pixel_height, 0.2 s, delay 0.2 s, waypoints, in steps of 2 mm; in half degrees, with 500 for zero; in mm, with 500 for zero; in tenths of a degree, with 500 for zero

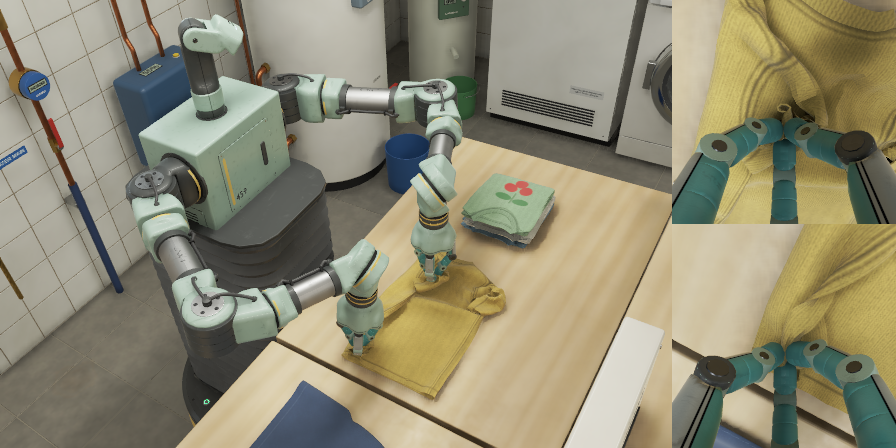R -57 1071 862, -11 99 8, 82 13 -56, 3, tips 0 -8 148, 9 5 147, -8 6 147. L 114 1060 1036, 0 100 0, 97 0 22, 3, tips 0 9 147, 7 -5 148, -9 -5 147. Base. Camera 1900, -6 65 75, 100 9 0

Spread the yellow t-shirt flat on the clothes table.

R359344411501500500497t500513493i486492492m514491492 L435277412499504500497t500488494i484510490m514508492 B500500500
